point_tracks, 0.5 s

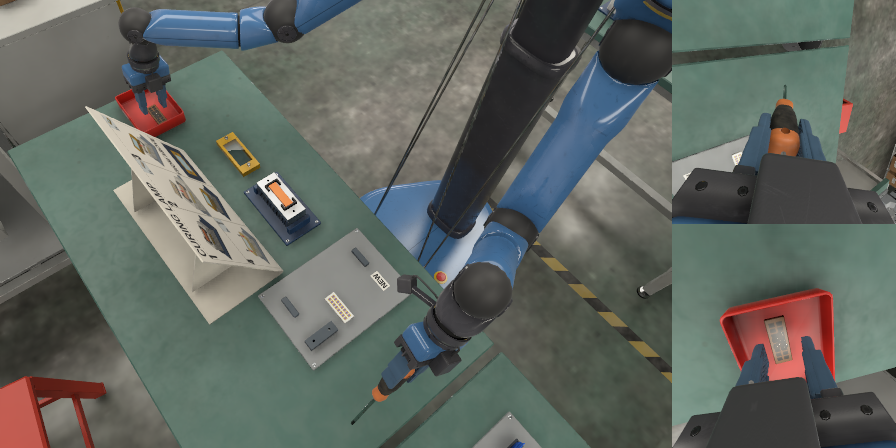R -464 -303 1224, -16 55 82, -77 45 -45, 40. L 103 243 780, -42 69 59, -80 3 -60, 31. Base. Camera 1824, 5 -48 -88
0: (144.2, 64.7, 1.125)
1: (162.9, 99.5, 1.238)
2: (140.5, 107.5, 1.210)
10: (439.6, 331.9, 0.709)
11: (387.4, 376.9, 0.765)
12: (410.0, 370.0, 0.795)
base: (0.000, 0.000, 0.000)

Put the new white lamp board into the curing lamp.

0: (163.1, 66.7, 1.073)
1: (180.9, 102.8, 1.185)
2: (157.9, 111.3, 1.158)
10: (440.1, 331.9, 0.709)
11: (394.7, 374.9, 0.774)
12: (403.8, 372.1, 0.786)
